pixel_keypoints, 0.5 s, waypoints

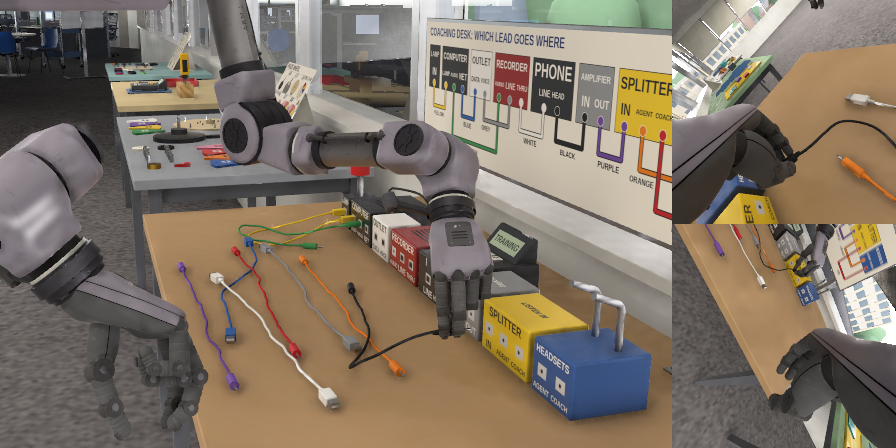R -170 175 751, 13 99 -9, 84 -6 54, 29, tips 15 25 124, 22 69 125, 5 69 126, -11 40 67, -27 38 59. L 147 132 1094, 6 97 24, 1 -24 97, 6, tips 16 -36 124, 21 -58 125, 5 -57 125, -12 -43 56, -28 -41 51. Base. Camera 1291, 0 -97 -26

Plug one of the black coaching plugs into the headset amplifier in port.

R298590501288794502335781499t500500500i500500500r500500501l500500500 L572437663574555637579556645t503478491i499511496m500511494r500500500l500500500 B500500500
